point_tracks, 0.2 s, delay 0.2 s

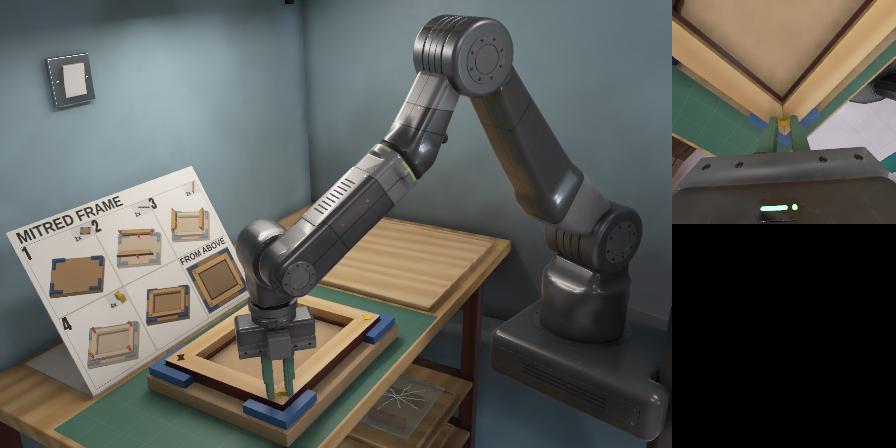R -85 245 973, 3 93 37, 97 -11 20, 17. Base. Camera 1470, -3 -93 -37
0: (273.0, 316.5, 0.929)
1: (266.3, 388.6, 0.970)
2: (290.6, 384.5, 0.977)
base: (0.000, 0.000, 0.000)

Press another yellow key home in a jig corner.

0: (273.0, 316.4, 0.929)
1: (261.6, 389.3, 0.968)
2: (295.3, 383.7, 0.979)
